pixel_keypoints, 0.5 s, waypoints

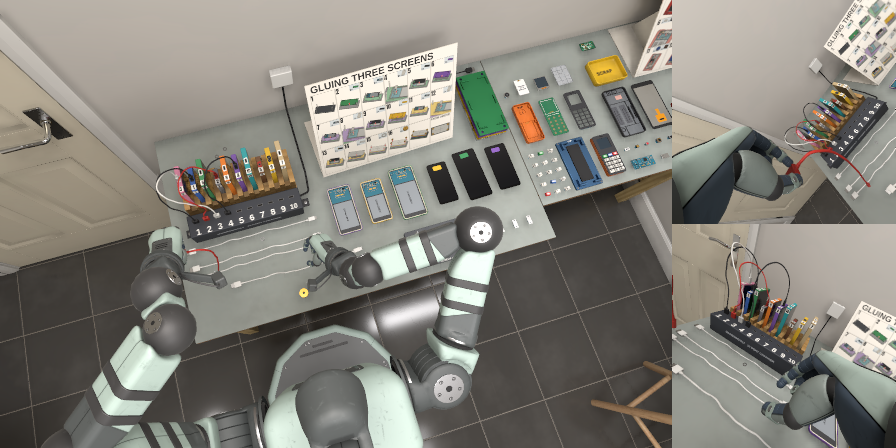R -70 79 1119, -42 36 83, -29 -92 25, 13, tips 13 21 105, 13 57 106, 5 36 63, -8 34 56. L -291 54 839, -9 28 96, 28 93 -25, 4, tips 12 -28 105, 13 -51 105, 5 -37 52, -8 -36 47. Base. Camera 1253, 2 -26 -96

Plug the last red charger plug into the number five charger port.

R490522500473553501471538499t500501500i500500500m500500500r500500500 L329516500348547501346534499t502490497i501509497m500500500r500500500 B500499499
